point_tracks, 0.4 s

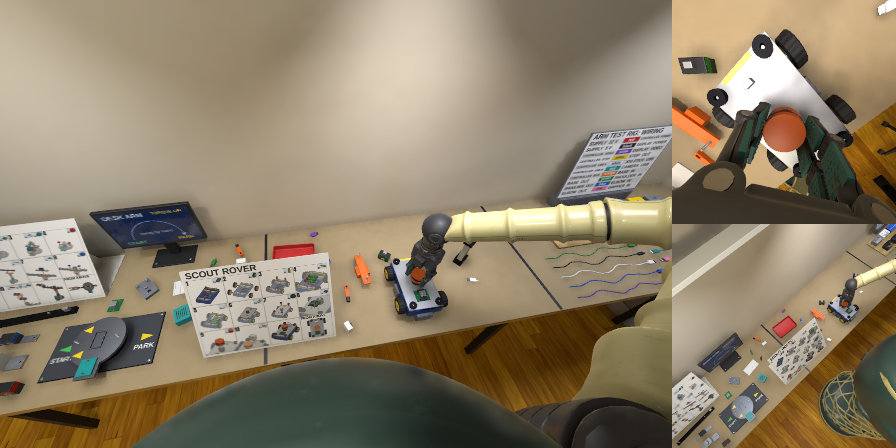R 280 170 902, 0 68 73, 64 57 -52, 47. Base. Camera 1673, 0 -67 -74
0: (426.9, 251.9, 0.814)
1: (410.1, 266.7, 0.919)
2: (425.9, 279.9, 0.884)
base: (0.000, 0.000, 0.000)

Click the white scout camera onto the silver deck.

0: (426.8, 251.1, 0.812)
1: (408.3, 264.7, 0.921)
2: (427.3, 280.5, 0.879)
